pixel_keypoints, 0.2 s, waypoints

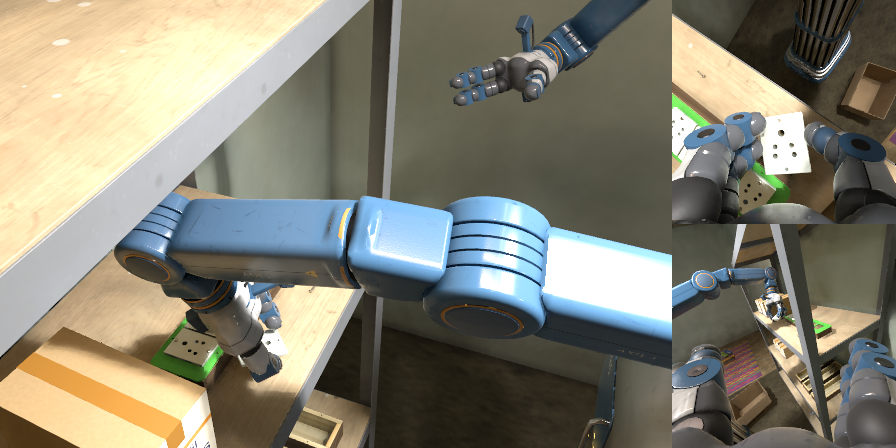R 259 -216 1057, -72 47 -50, -63 -17 75, 115, tips 0 -72 116, 15 70 117, -15 70 117. L -88 140 792, 37 58 72, 28 67 -69, 36, tips 0 30 116, 15 -25 116, -16 -32 118. Camera 674, 0 -79 -61

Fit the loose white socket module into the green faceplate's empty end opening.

R701259500 L387578519437664536421627519t500496499i500500500m502508498
